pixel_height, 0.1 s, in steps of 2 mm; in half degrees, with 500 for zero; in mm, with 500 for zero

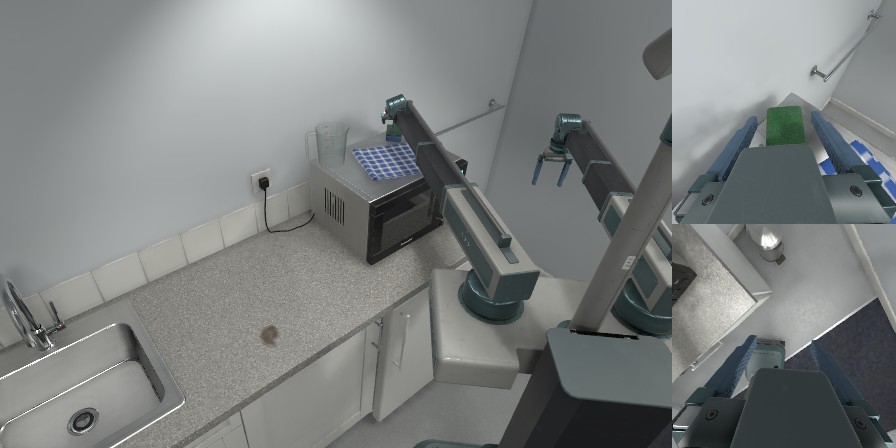R 787 925 1416, 0 100 0, 99 0 -12, 80. L 249 840 1738, 11 64 76, 99 -2 -12, 80. Camera 2107, 0 62 78, 100 0 0

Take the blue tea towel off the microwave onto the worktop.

R546181591500500500500 L394121634500500500500
